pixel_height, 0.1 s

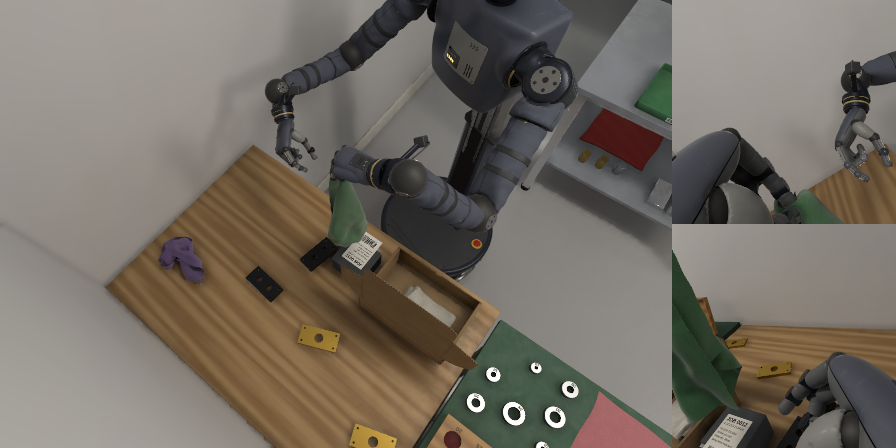R -133 1089 744, 66 62 -43, -50 -6 -86, 22, tips 15 21 124, 15 72 125, 7 44 74, -10 41 66, -21 39 59. L -26 883 572, -31 93 21, 76 38 -53, 0, tips 15 -39 123, 17 -52 124, 7 -45 62, -10 -43 56, -22 -42 51. Base. Camera 1386, -4 89 44, 100 5 0

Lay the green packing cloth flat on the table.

R309168286501503497501t500500500i500500500m500499499r500500500l500500500 L342171503t502487495i502512495m500500500r500500500l501499501 B500500500
